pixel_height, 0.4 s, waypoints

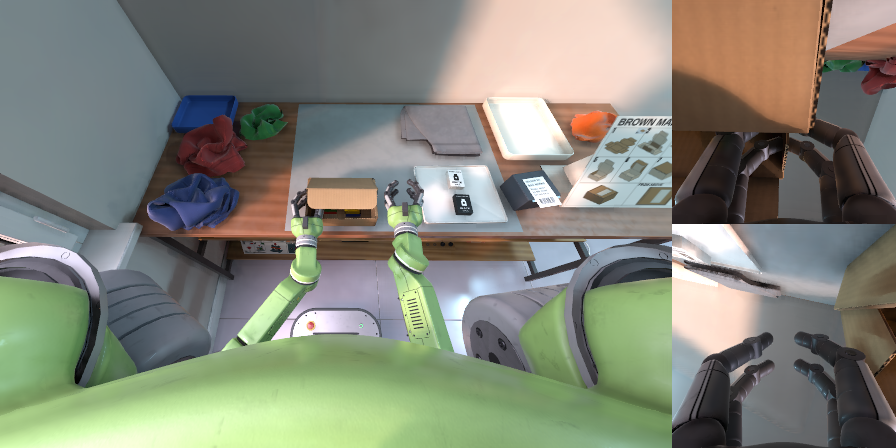R 203 586 408, 12 17 98, -97 23 8, 23, tips 18 -19 147, 18 19 146, -18 19 147, -18 -20 147. L -86 619 404, -1 2 100, -100 1 -1, 0, tips 18 8 143, 18 -4 142, -18 -5 143, -18 7 143. Base. Head 0 64. Camera 726, 0 90 44, 100 0 0

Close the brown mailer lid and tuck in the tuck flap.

R403178164485484485502t500499500i500500500m500501500r500500500 L308194106500500500500t500478486i500528482m500532476r500466475 B500500500
